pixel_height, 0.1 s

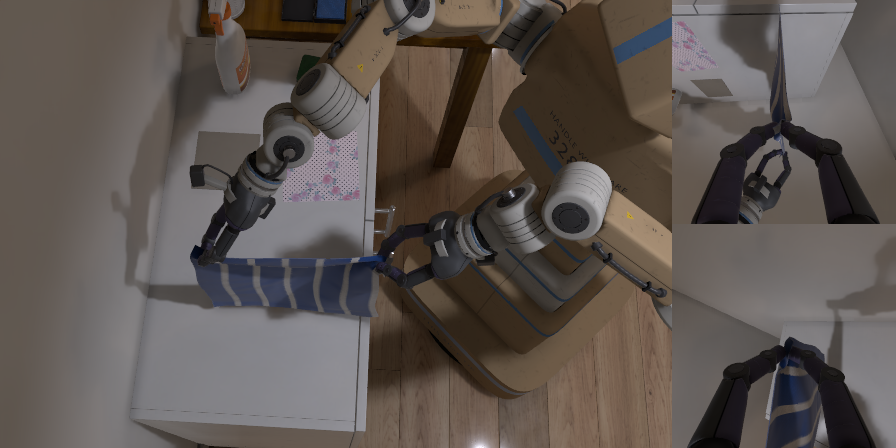R -188 1012 325, -54 70 -47, -11 50 86, 0, tips 0 -6 147, 0 9 148. L 73 1014 310, -69 72 -3, -1 -5 -100, 0, tips 0 3 147, 0 -11 148. Camera 1331, 0 94 35, 100 0 0

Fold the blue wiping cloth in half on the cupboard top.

R205254318t500514493i500478489 L385264317t500487494i500521490
